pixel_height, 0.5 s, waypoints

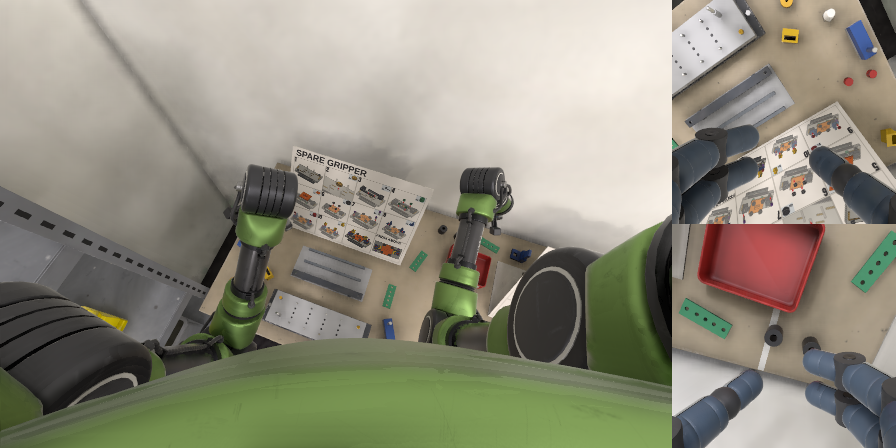R 403 788 345, 3 100 2, -100 3 -2, 26, tips 0 -22 146, 12 21 147, -12 21 147. L -140 617 281, 0 100 -1, -53 0 85, 32, tips 0 25 146, 12 -24 146, -12 -24 147. Base. Head -4 67. Camera 965, 0 92 39, 100 0 0

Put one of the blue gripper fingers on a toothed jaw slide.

R526244097499550492501t500500500i500499500m500500500 L275216349500500500501t500500500i500501500m500500500 B500500500
